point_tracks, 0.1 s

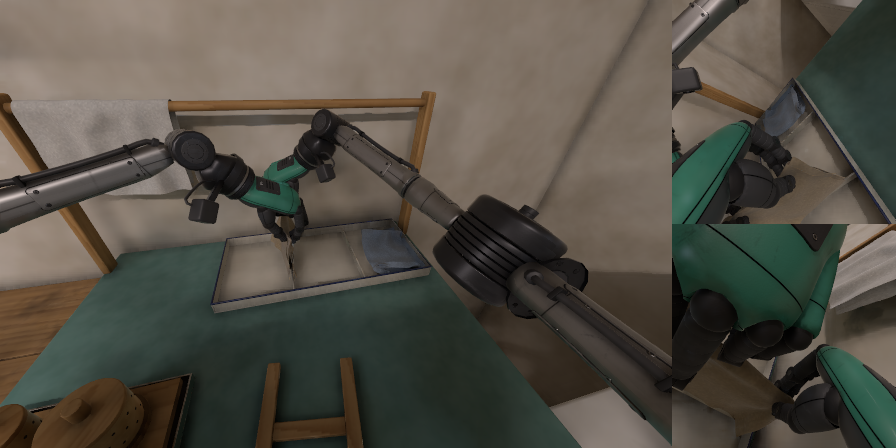R -127 -40 573, -9 64 76, -99 2 -14, 0, tips 14 39 125, 25 52 126, 7 55 126, -10 43 56, -22 42 51. L -99 24 477, -3 68 74, -97 16 -19, 1, tips 15 -43 124, 23 -58 125, 6 -59 126, -10 -43 56, -22 -42 51. Base. Head -6 26. Camera 423, 1 -84 -55
0: (277.5, 164.8, 0.482)
1: (286.2, 206.4, 0.574)
2: (277.6, 206.5, 0.572)
3: (0.014, 0.039, 0.125)
4: (0.025, 0.052, 0.126)
5: (0.007, 0.055, 0.126)
6: (-0.010, 0.043, 0.056)
7: (-0.022, 0.042, 0.051)
10: (276.2, 187.9, 0.389)
11: (279.9, 236.1, 0.475)
12: (290.4, 234.3, 0.479)
13: (0.015, -0.043, 0.124)
14: (0.023, -0.058, 0.125)
15: (0.006, -0.059, 0.126)
16: (-0.010, -0.043, 0.056)
17: (-0.022, -0.042, 0.051)
base: (0.000, 0.000, 0.000)
head: (-0.098, 0.449)

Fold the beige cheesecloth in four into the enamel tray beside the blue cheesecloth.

0: (277.0, 165.0, 0.482)
1: (285.7, 206.5, 0.574)
2: (277.2, 206.6, 0.572)
3: (0.016, 0.053, 0.120)
4: (0.022, 0.044, 0.123)
5: (0.006, 0.049, 0.123)
6: (-0.010, 0.044, 0.056)
7: (-0.022, 0.041, 0.051)
10: (274.7, 187.9, 0.387)
11: (278.9, 236.2, 0.474)
12: (289.0, 234.4, 0.478)
13: (0.016, -0.053, 0.120)
14: (0.023, -0.053, 0.123)
15: (0.006, -0.052, 0.123)
17: (-0.021, -0.041, 0.051)
